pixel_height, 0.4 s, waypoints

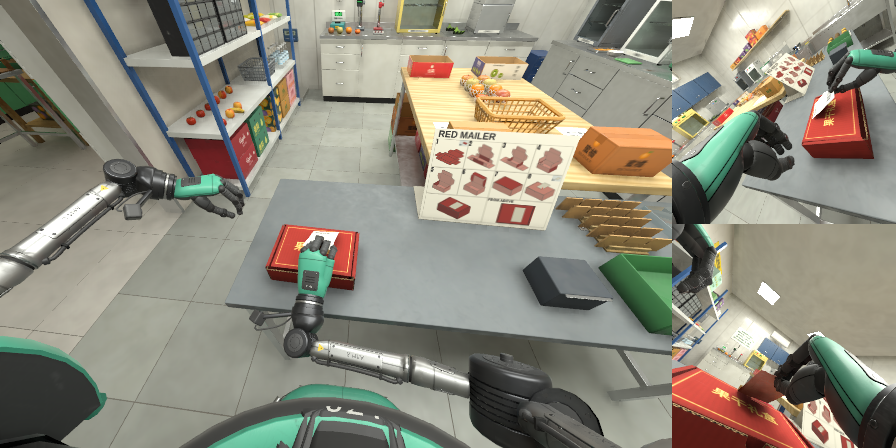R -52 452 341, 13 37 92, 5 -93 37, 0, tips 16 38 123, 21 47 125, 4 50 125, -12 47 121, -27 49 109. L -268 411 418, 37 92 11, -85 38 -36, 8, tips 15 -35 125, 21 -58 125, 4 -58 125, -13 -59 122, -27 -61 110. Base. Head 6 44. Camera 588, 0 74 67, 100 1 0

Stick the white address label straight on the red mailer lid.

R316247126500500500501t503514495i499490496m500497498r500500500l500500500 L251211167505529489499t500500499i500501500 B500501500
